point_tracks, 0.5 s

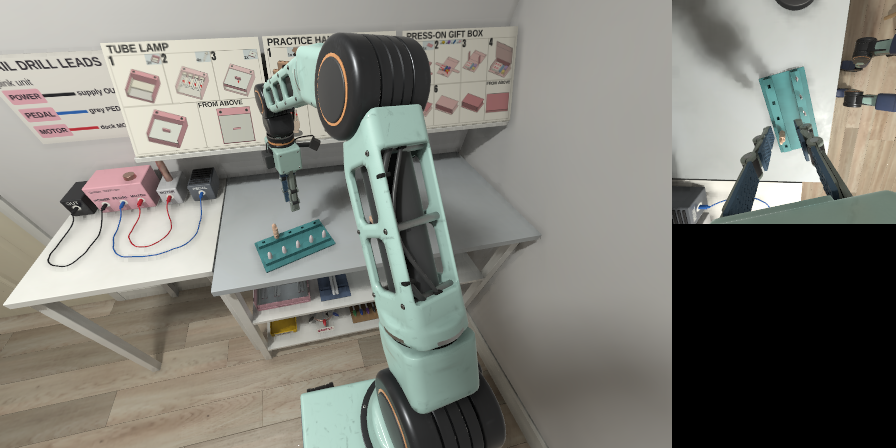R -131 -72 742, 0 69 72, 48 63 -61, 38. Camera 662, 0 -69 -72
0: (284.3, 163.0, 0.656)
1: (286.7, 193.0, 0.760)
2: (294.1, 204.3, 0.725)

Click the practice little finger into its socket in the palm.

0: (264.0, 184.8, 0.693)
1: (268.7, 210.5, 0.797)
2: (275.0, 222.1, 0.762)
